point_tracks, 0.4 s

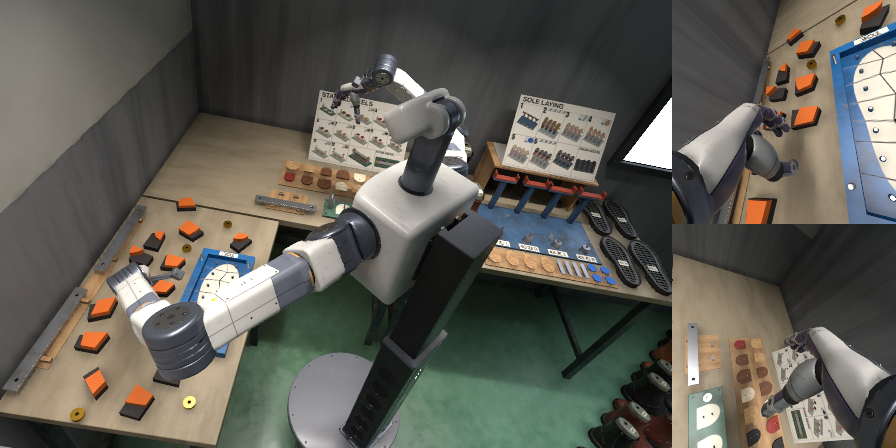R 34 -386 1431, -16 72 68, -70 -57 43, 96, tips 15 -12 123, 21 106 124, 4 106 125, -13 107 122, -28 104 102. L -516 194 1117, -17 71 68, 38 68 -62, 46, tips 15 -16 124, 24 -77 125, 6 -77 125, -10 -41 66, -22 -39 59. Camera 1066, 16 -72 -68
0: (351.4, 79.1, 1.350)
1: (356.9, 119.7, 1.406)
2: (333.2, 104.6, 1.456)
3: (0.015, -0.012, 0.123)
4: (0.021, 0.106, 0.124)
5: (0.004, 0.106, 0.125)
6: (-0.013, 0.107, 0.122)
7: (-0.028, 0.104, 0.102)
10: (137.7, 266.3, 1.036)
11: (145.8, 304.5, 1.097)
12: (143.5, 285.1, 1.138)
13: (0.015, -0.016, 0.124)
14: (0.024, -0.077, 0.125)
15: (0.006, -0.077, 0.125)
16: (-0.010, -0.041, 0.066)
17: (-0.022, -0.039, 0.059)

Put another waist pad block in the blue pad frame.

10: (124.5, 266.0, 1.030)
11: (137.6, 303.1, 1.096)
12: (127.4, 286.4, 1.127)
14: (0.024, -0.078, 0.125)
